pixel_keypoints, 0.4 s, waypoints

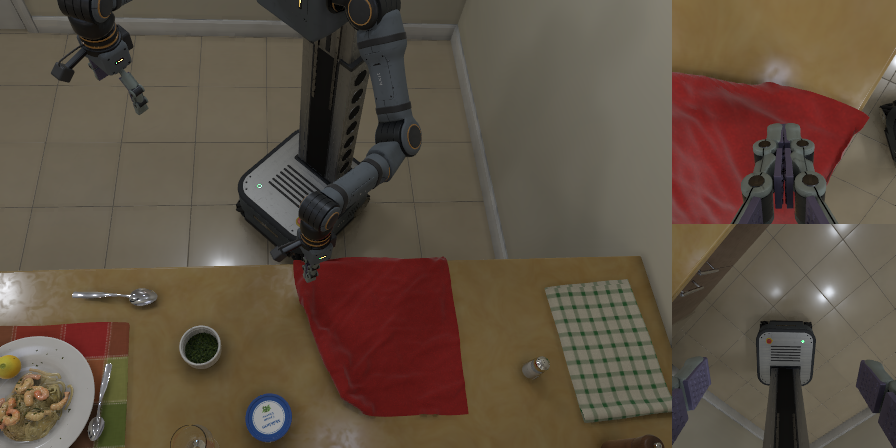R -415 -252 1088, -8 45 89, -75 -62 24, 106. L -61 117 1302, -12 62 78, -48 -72 50, 0. Camera 1295, 8 -45 -89

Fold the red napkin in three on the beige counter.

R270238500309333499265277501 L482544475467581480490609464
